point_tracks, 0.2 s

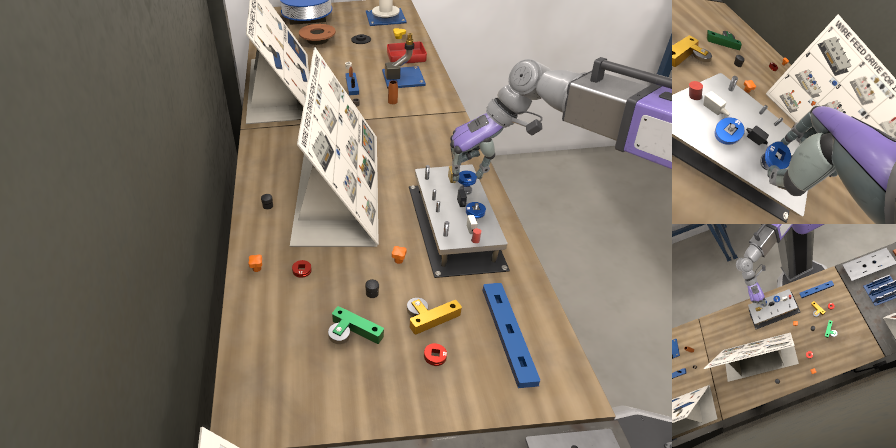R 283 -106 1187, 8 75 66, -99 11 0, 14, tips 15 24 122, 15 73 123, 7 32 70, -8 29 64, -17 31 56. Base. Camera 834, -5 -74 -67
0: (471.6, 125.2, 1.108)
1: (474.7, 172.6, 1.187)
2: (459.1, 174.3, 1.187)
3: (0.015, 0.024, 0.122)
4: (0.015, 0.073, 0.123)
5: (0.007, 0.032, 0.070)
6: (-0.008, 0.029, 0.064)
7: (-0.017, 0.031, 0.056)
base: (0.000, 0.000, 0.000)

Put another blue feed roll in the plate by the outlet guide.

0: (471.4, 127.6, 1.112)
1: (471.5, 175.0, 1.191)
2: (462.1, 176.1, 1.191)
3: (0.016, 0.038, 0.119)
4: (0.017, 0.060, 0.121)
6: (-0.008, 0.029, 0.062)
7: (-0.017, 0.031, 0.057)
